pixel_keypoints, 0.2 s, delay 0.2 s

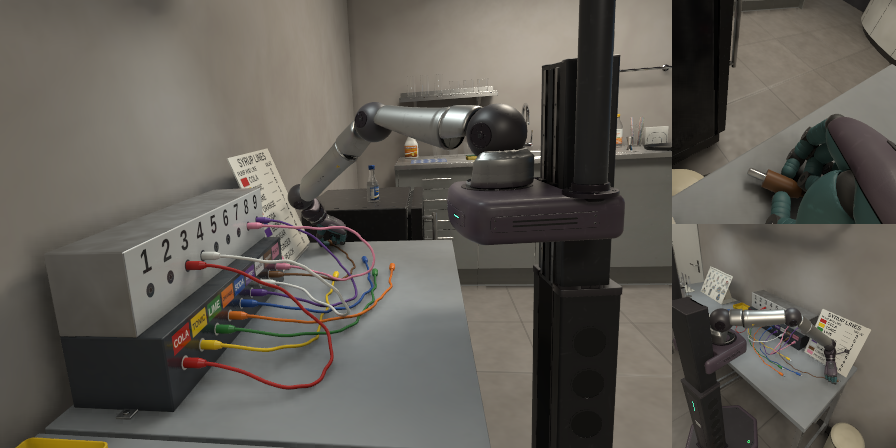R -14 74 1633, -5 86 52, 94 -13 31, 5, tips 17 31 107, 18 59 109, 7 43 74, -10 40 66, -21 39 60. Base. Camera 416, -7 -97 -21

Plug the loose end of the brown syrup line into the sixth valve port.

R496465495491514496496512494t502519490i504482488m500500495r500500495l501501495
